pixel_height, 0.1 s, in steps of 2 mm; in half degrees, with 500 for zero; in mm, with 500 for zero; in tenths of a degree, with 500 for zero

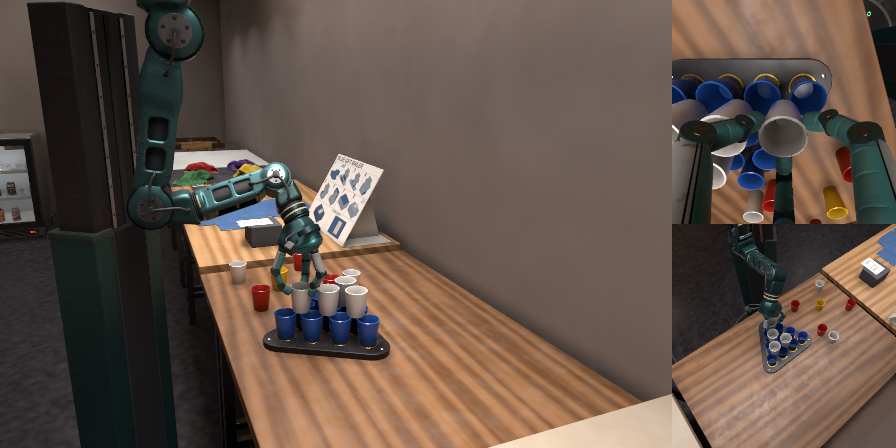R -74 440 1054, 0 100 0, -78 0 63, 44, tips 0 -31 152, 26 15 152, -26 15 152. Base. Camera 1352, 0 27 96, 100 -1 0

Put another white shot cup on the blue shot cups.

R300286456500500500485t500505499i494496498m506496498 B500500500
